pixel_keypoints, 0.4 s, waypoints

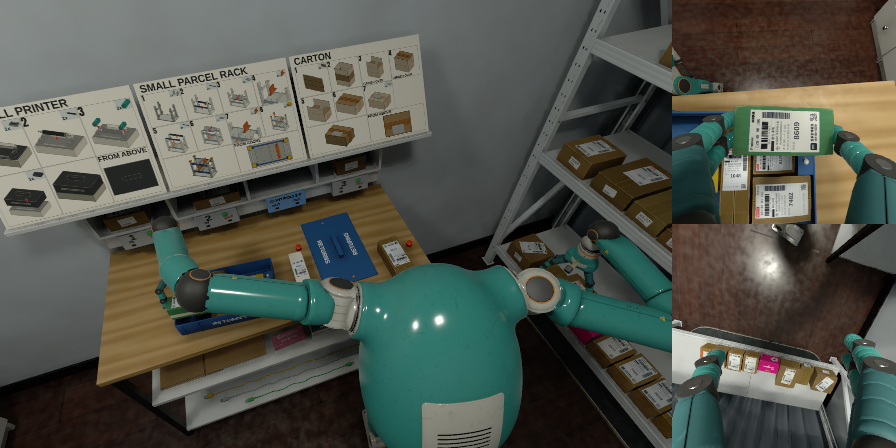R 749 182 1168, 3 67 74, -59 -58 55, 126, tips 0 -75 146, 12 74 147, -12 74 147. L -454 231 1077, 8 93 35, -98 14 -13, 95, tips 0 57 145, 12 -55 147, -12 -55 147. Base. Camera 1084, -3 -67 -74

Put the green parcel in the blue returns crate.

R744549500i500500500m500500500 L340565507332621508367613507t500470498i500526499m500526499 B500500500
